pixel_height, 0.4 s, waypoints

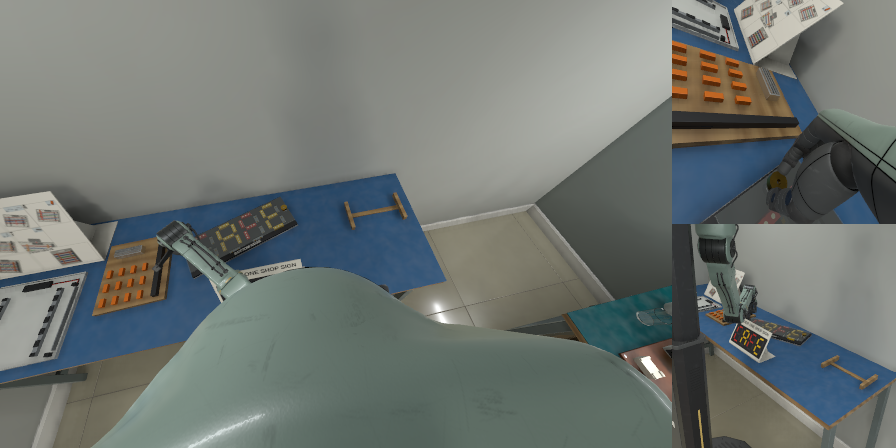R -586 807 352, -1 100 0, -86 -1 51, 10, tips 20 36 149, 21 76 150, 8 54 83, -13 51 75. Base. Camera 863, 0 86 51, 100 0 0

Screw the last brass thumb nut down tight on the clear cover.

R185252056500500500505t489498499i510502499m500500500r500500499 B500500500
